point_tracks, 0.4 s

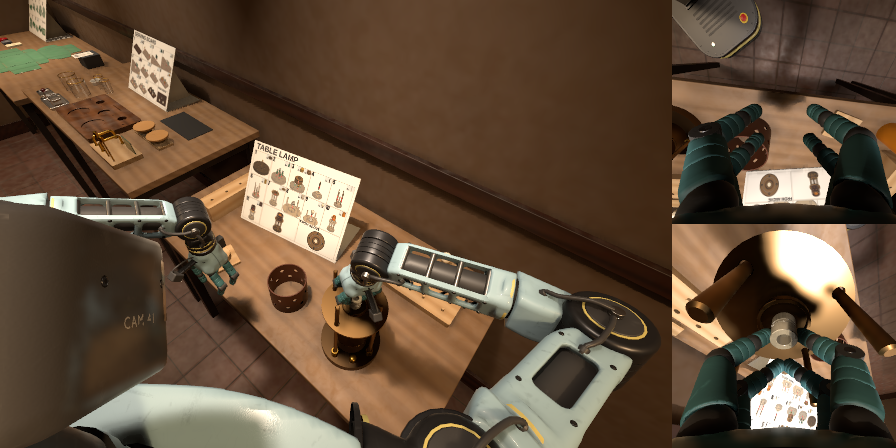R 41 154 710, -11 46 88, -95 20 -23, 20, tips 18 -18 131, 19 18 131, -19 5 127, -19 -6 127. L -297 139 773, -4 68 73, -83 -43 35, 45, tips 19 31 131, 19 -30 131, -19 -31 131, -19 31 131. Base. Camera 857, 2 -69 -72
0: (362.5, 273.4, 0.605)
1: (360.8, 287.7, 0.715)
2: (344.3, 292.1, 0.706)
3: (0.018, -0.018, 0.131)
4: (0.019, 0.018, 0.131)
5: (-0.019, 0.005, 0.127)
6: (-0.019, -0.006, 0.127)
10: (203.7, 249.0, 0.684)
11: (207.8, 272.1, 0.784)
12: (225.8, 285.1, 0.761)
13: (0.019, 0.031, 0.131)
14: (0.019, -0.030, 0.131)
15: (-0.019, -0.031, 0.131)
16: (-0.019, 0.031, 0.131)
base: (0.000, 0.000, 0.000)

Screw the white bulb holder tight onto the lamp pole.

0: (359.2, 274.3, 0.604)
1: (361.0, 290.2, 0.711)
2: (349.9, 289.5, 0.712)
3: (0.019, -0.005, 0.125)
4: (0.019, -0.002, 0.122)
5: (-0.019, -0.004, 0.123)
6: (-0.019, 0.003, 0.123)
10: (203.7, 249.1, 0.684)
11: (207.8, 272.1, 0.784)
12: (225.9, 285.2, 0.761)
13: (0.019, 0.030, 0.131)
15: (-0.019, -0.030, 0.131)
